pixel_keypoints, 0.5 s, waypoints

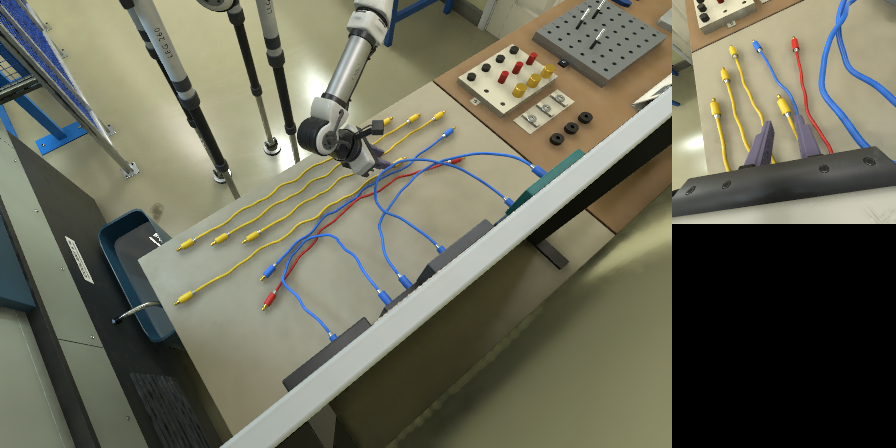R 112 -158 872, 66 6 75, 37 84 -40, 30. Base. Camera 769, -1 -43 -90

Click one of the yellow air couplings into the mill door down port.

R530384537554390530562410534 B500500500
